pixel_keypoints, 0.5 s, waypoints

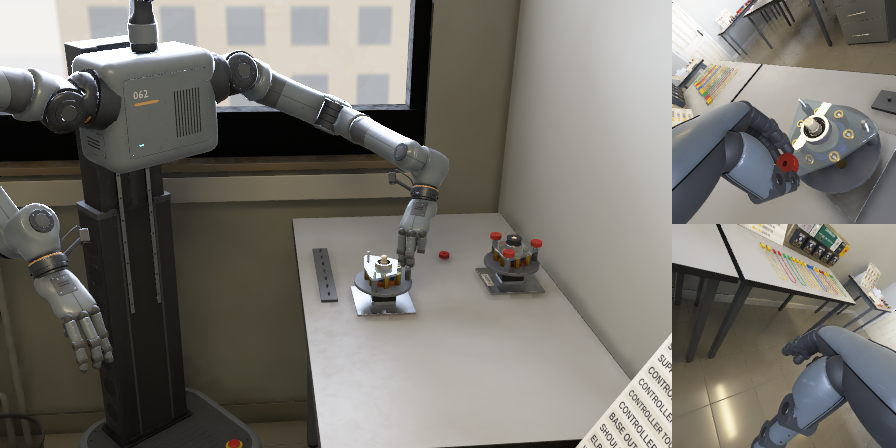R -440 211 1316, -1 92 40, 71 29 -64, 96, tips 17 -13 122, 29 106 123, 6 107 125, -18 107 121. L 169 77 1747, -1 91 40, 31 -38 87, 20, tips 16 -29 124, 25 -65 125, 6 -65 124, -13 -42 57. Base. Camera 883, 1 -92 -40

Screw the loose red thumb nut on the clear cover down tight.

R241587500t500500500i500500500 L574477500577547492566548508t502488497i499509497m500505498r500500500
